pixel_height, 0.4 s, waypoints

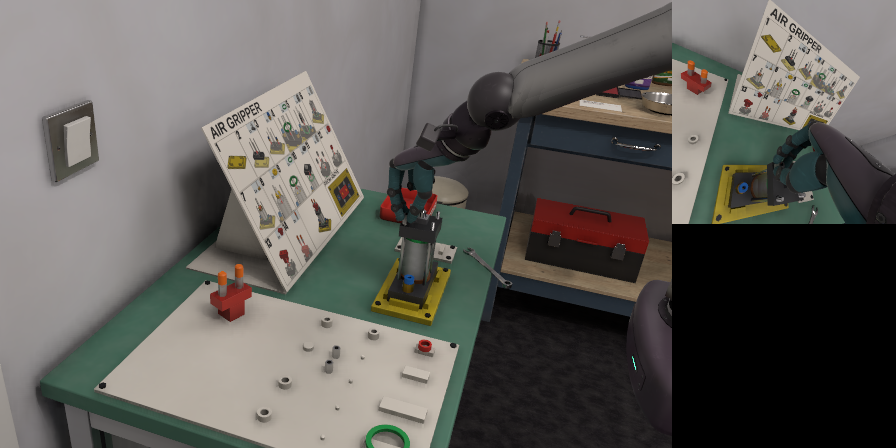R 140 436 903, 0 100 0, -68 0 73, 2, tips 15 39 124, 24 54 125, 6 57 125, -9 40 59, -21 40 54. Base. Camera 588, 3 46 89, 100 -6 0

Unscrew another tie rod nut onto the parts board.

R407212152500454500499t500508498i499496499m500495498r500501498l500501498 B500500500
